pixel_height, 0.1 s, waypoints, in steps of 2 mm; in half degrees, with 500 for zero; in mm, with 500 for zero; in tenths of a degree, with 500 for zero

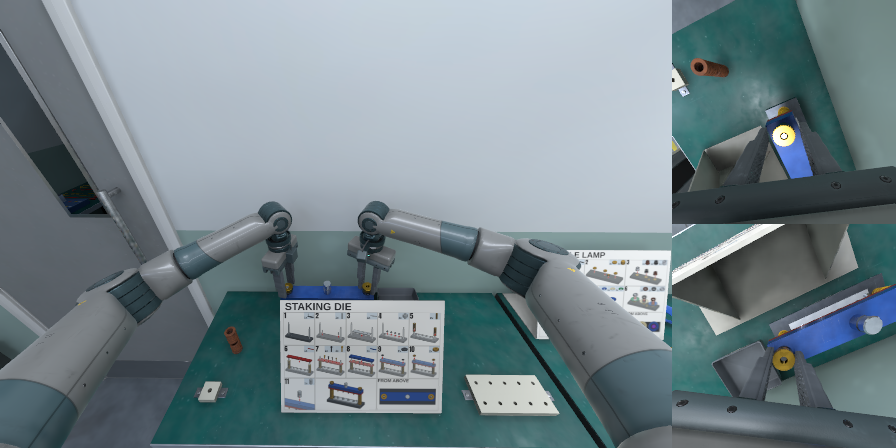R 100 572 506, 0 100 0, -83 0 55, 32. L -157 576 511, 0 100 0, 27 0 96, 50. Base. Camera 1553, 0 55 84, 100 0 0

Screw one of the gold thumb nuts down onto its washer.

R367286491500515500495 L286286489 B501500500
